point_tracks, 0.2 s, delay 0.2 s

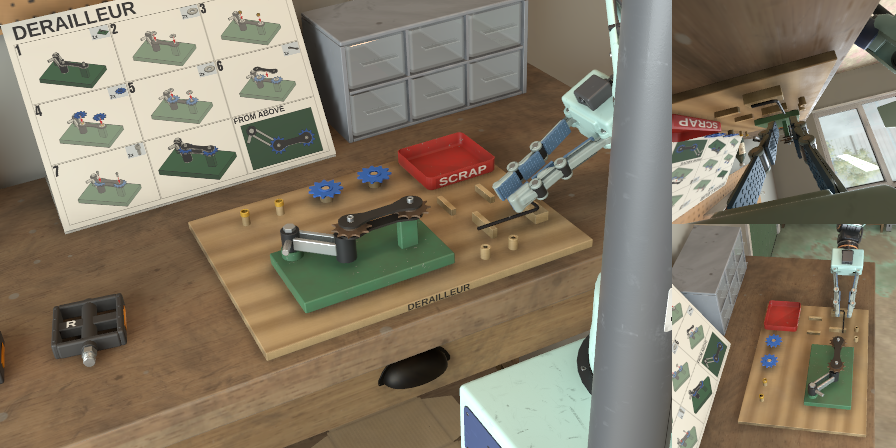R 230 -44 1169, -76 65 -1, 41 46 -78, 22. Base. Camera 1555, -9 -84 -53
0: (587.7, 126.6, 1.170)
1: (507.1, 180.9, 1.185)
2: (526.0, 195.5, 1.152)
base: (0.000, 0.000, 0.000)

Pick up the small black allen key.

0: (590.2, 128.7, 1.170)
1: (508.7, 182.0, 1.186)
2: (527.2, 196.7, 1.152)
